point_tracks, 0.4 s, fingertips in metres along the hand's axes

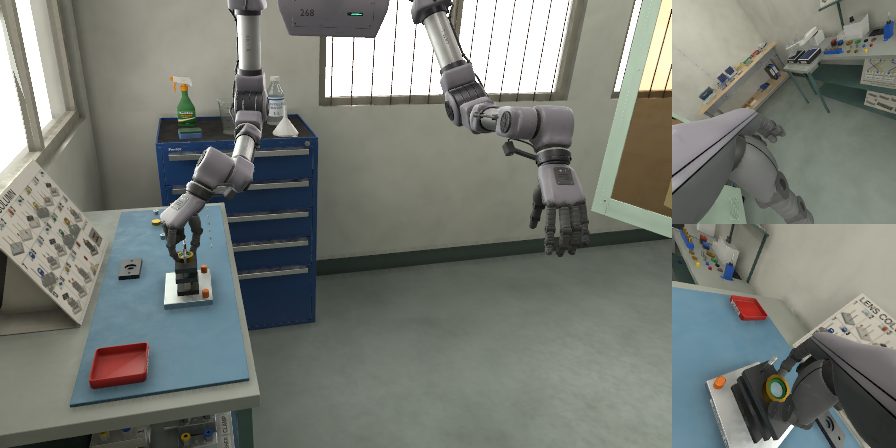R -364 69 1262, -4 93 37, -70 24 -68, 19, tips 14 23 124, 22 69 126, 5 44 63, -12 42 56, -28 40 51. L 408 23 1038, -3 91 41, 0 -41 91, 96, tips 15 12 123, 26 -105 124, 5 -106 125, -16 -106 122, -40 -102 103. Base. Camera 703, 3 -91 -41
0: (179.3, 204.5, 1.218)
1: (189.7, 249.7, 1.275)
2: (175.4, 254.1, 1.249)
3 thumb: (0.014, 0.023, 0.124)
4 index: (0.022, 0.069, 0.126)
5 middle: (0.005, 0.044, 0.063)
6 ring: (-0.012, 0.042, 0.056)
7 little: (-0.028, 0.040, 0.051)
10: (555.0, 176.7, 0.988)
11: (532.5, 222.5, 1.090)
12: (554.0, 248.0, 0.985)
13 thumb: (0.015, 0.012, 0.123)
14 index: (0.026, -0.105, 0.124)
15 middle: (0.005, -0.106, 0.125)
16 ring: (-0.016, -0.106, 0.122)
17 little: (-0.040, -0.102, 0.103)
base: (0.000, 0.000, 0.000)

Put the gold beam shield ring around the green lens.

0: (179.3, 204.5, 1.218)
1: (191.1, 249.2, 1.278)
2: (174.0, 254.5, 1.246)
3 thumb: (0.014, 0.016, 0.124)
4 index: (0.024, 0.076, 0.126)
5 middle: (0.005, 0.044, 0.064)
6 ring: (-0.012, 0.042, 0.057)
7 little: (-0.027, 0.040, 0.051)
